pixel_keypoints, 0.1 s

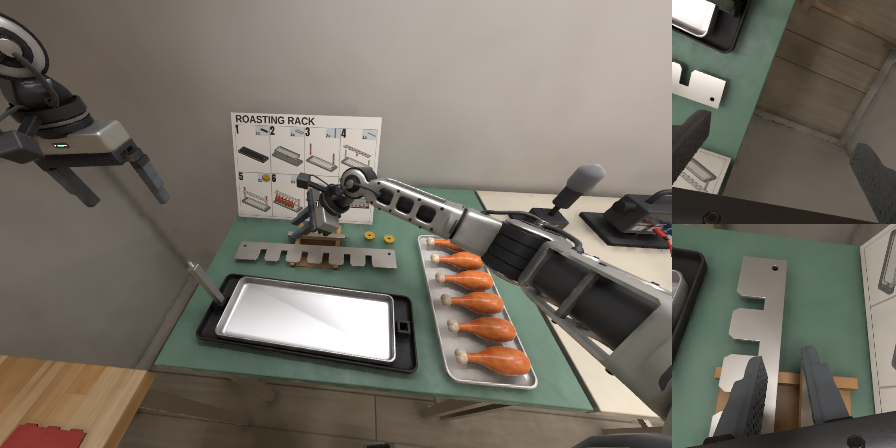R -99 10 570, -70 45 55, -16 -85 50, 28. L -365 -47 389, 0 70 72, -100 5 -5, 110. Base. Head -4 46. Camera 498, 0 -70 -72

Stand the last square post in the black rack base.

R499463543466509532468488545 B500500500 E500499
